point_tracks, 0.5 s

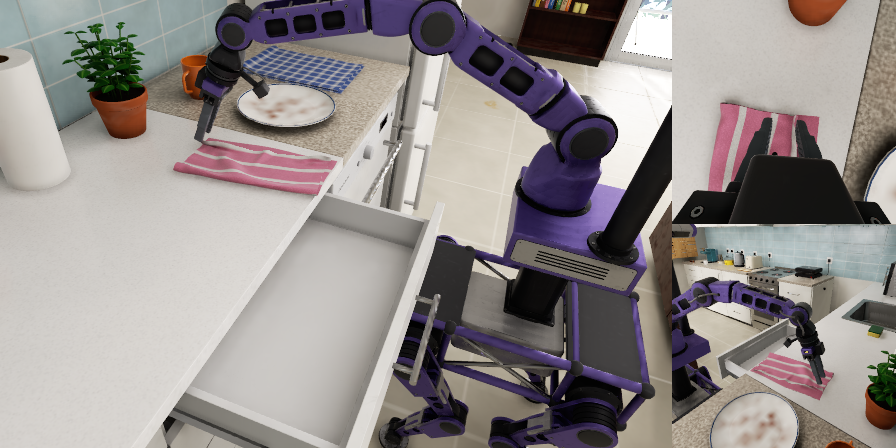R -281 -198 1015, -43 65 63, 21 -61 76, 29. Camera 1462, 6 -78 -63
0: (217.9, 83.0, 0.939)
1: (197.7, 135.4, 0.996)
2: (207.5, 124.7, 1.034)

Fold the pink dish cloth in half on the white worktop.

0: (221.5, 89.1, 0.967)
1: (203.7, 140.9, 1.024)
2: (212.7, 130.2, 1.062)
